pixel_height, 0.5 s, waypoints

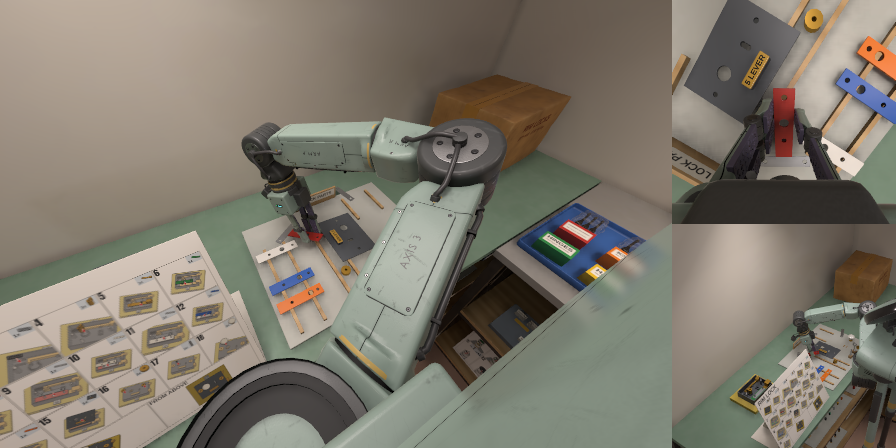R -73 490 415, 29 95 -15, -46 0 -89, 26. Base. Head -30 48. Camera 543, 0 74 67, 100 0 0

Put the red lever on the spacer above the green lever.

R292220049499463500494 B500500500
